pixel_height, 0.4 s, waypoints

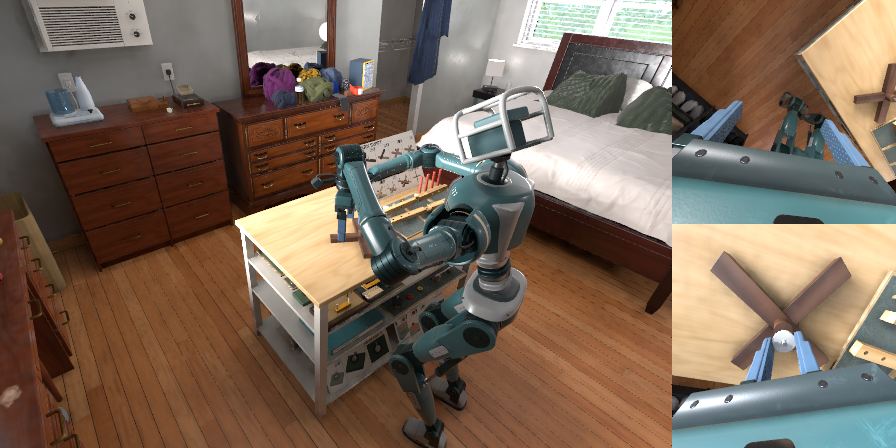R 136 875 1363, 3 100 6, 38 -6 92, 29. L 45 591 890, 0 100 0, 23 0 97, 110. Base. Camera 978, 1 55 83, 100 -3 0

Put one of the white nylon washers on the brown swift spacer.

R361219098498500501471 L345224387 B500500500
